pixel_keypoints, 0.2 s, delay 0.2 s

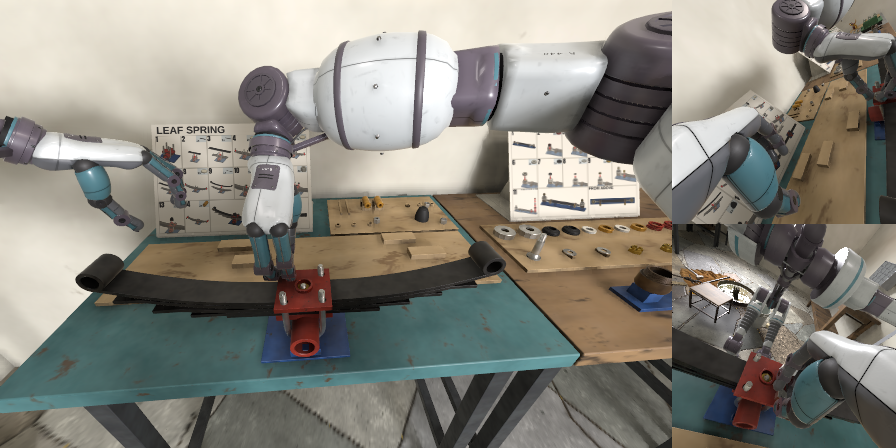R -84 66 419, 2 85 52, -12 52 -85, 7, tips 21 41 153, 34 71 155, 8 66 154. L -335 -27 482, 19 73 66, -69 57 -45, 57, tips 21 -19 153, 30 -97 155, 6 -96 155. Base. Head -4 31. Camera 395, 0 -86 -52

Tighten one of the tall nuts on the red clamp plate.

R439459502454556485443563516t503517495i498492497m500495497 L272389501301494503339462498t500500500i500500500m500500500 B500500500
